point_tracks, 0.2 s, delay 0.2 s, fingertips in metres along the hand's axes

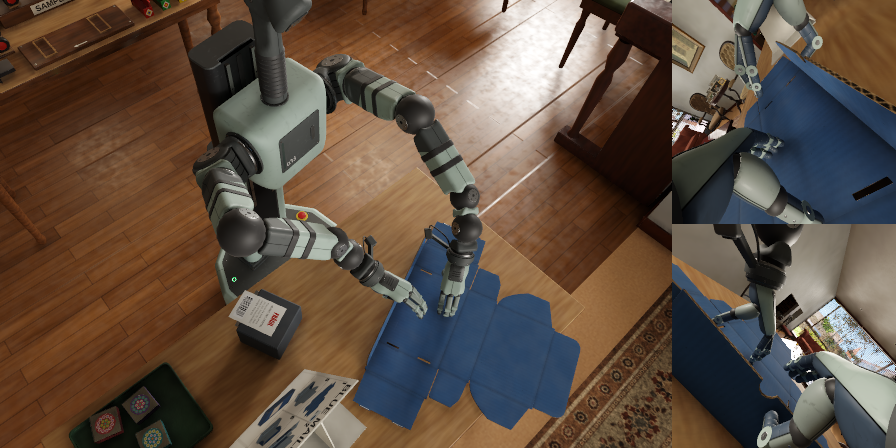R 166 190 1275, 29 64 71, 84 18 -51, 66, tips 13 10 91, 18 89 104, 4 89 105, -10 90 102. L 274 176 1342, 1 50 87, 22 -85 49, 81, tips 12 10 103, 18 -89 104, 2 -92 105, -11 -90 102. Base. Camera 2017, 1 -54 -84
0: (393.3, 273.1, 1.190)
1: (387.8, 297.2, 1.297)
2: (420.4, 306.5, 1.253)
3 thumb: (0.013, 0.010, 0.091)
4 index: (0.018, 0.089, 0.104)
5 middle: (0.004, 0.089, 0.105)
6 ring: (-0.010, 0.090, 0.102)
10: (451.6, 272.8, 1.238)
11: (445.3, 274.8, 1.366)
12: (440.7, 311.0, 1.317)
13 thumb: (0.012, 0.010, 0.103)
14 index: (0.018, -0.089, 0.104)
15 middle: (0.002, -0.092, 0.105)
16 ring: (-0.011, -0.090, 0.102)
base: (0.000, 0.000, 0.000)

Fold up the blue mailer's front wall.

0: (401.7, 279.2, 1.186)
1: (396.1, 302.9, 1.293)
2: (428.7, 311.8, 1.249)
3 thumb: (0.013, 0.012, 0.090)
4 index: (0.018, 0.088, 0.104)
5 middle: (0.004, 0.090, 0.105)
10: (450.5, 273.9, 1.242)
11: (444.3, 274.9, 1.370)
12: (439.2, 311.2, 1.323)
13 thumb: (0.013, 0.010, 0.104)
15 middle: (0.005, -0.087, 0.106)
